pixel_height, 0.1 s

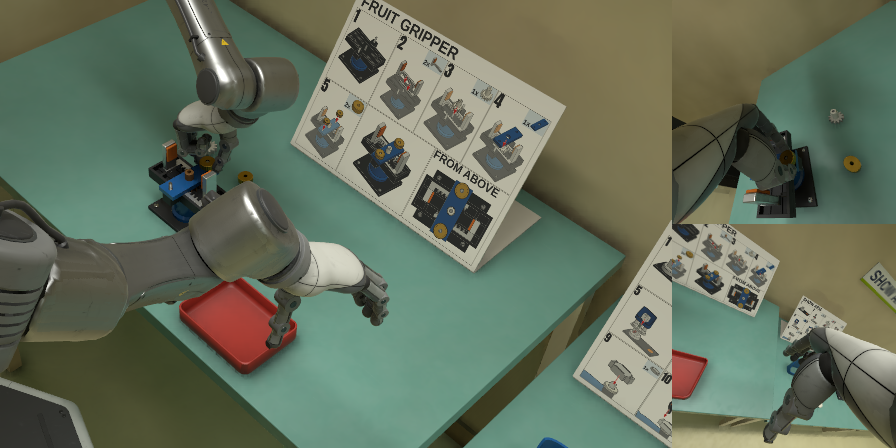R 55 876 723, 0 100 0, 89 0 46, 104, tips 9 -10 133, 25 112 135, 7 113 135, -11 113 131. L -119 1036 1168, 0 100 0, 90 0 -43, 9, tips 16 -32 134, 18 -67 136, 7 -47 73, -11 -44 65. Base. Camera 1132, 6 70 71, 100 -9 0

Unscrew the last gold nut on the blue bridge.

R318317256500500500500t500500500 L206159097500469500491t502477492i503523491m500500497r500499498 B500500500
